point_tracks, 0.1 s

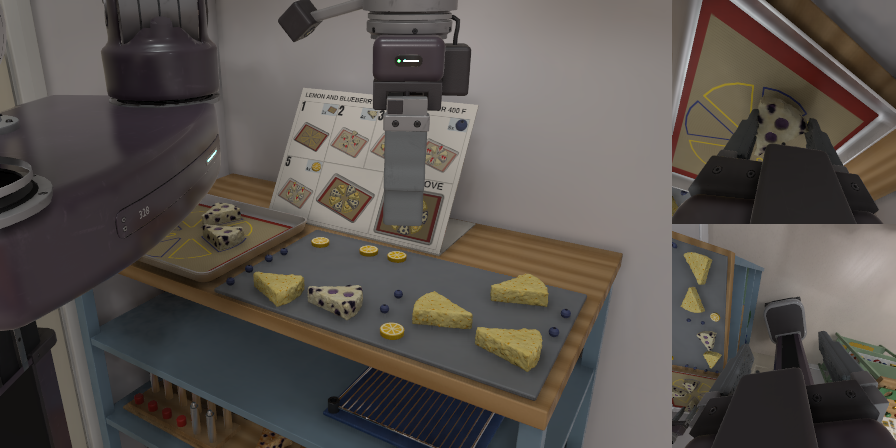R 56 -30 491, 1 93 37, -11 37 -92, 94. L -381 -41 1279, 1 93 36, 19 -36 91, 66. Base. Camera 480, -1 -93 -37
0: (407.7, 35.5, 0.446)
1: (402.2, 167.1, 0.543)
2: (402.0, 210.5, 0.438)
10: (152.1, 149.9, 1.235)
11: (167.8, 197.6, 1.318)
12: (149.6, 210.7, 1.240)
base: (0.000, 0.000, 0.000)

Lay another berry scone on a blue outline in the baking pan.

0: (407.8, 35.4, 0.446)
1: (402.3, 166.9, 0.544)
2: (402.1, 210.4, 0.439)
10: (153.1, 157.0, 1.241)
11: (167.7, 204.6, 1.320)
12: (151.5, 216.8, 1.250)
